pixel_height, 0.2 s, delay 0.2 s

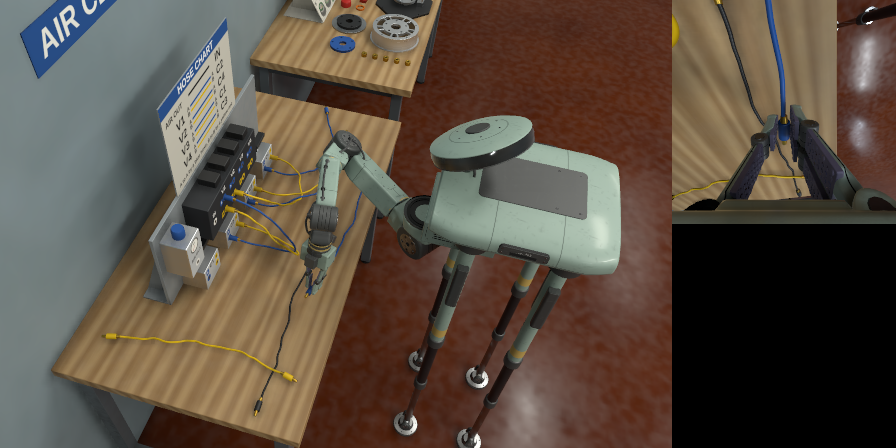R -3 1445 989, -10 98 -18, 87 -1 -50, 15. Base. Camera 1528, 3 76 64, 100 -4 0

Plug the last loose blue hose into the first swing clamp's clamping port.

R294280088500535501485
